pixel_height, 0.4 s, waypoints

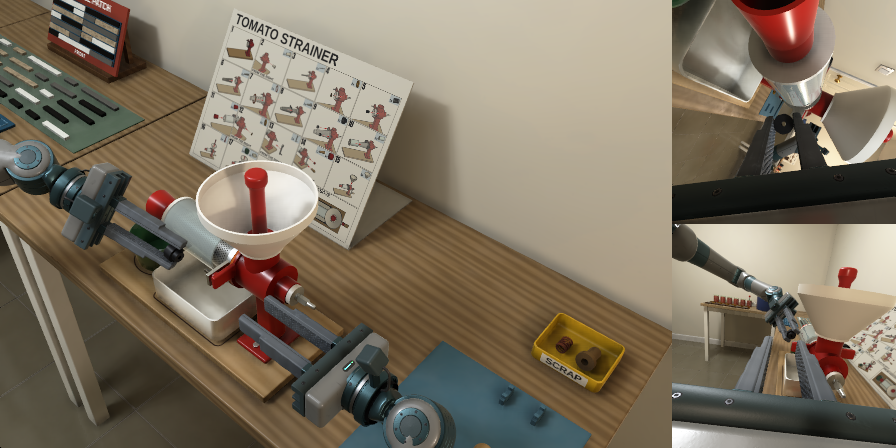R -87 670 596, -75 1 66, 66 0 75, 35. L -241 714 766, 86 34 -37, 47 -80 37, 26. Base. Camera 888, 1 65 76, 100 -2 0

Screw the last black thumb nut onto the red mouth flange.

R260315218 L196264173490498489474 B500500500
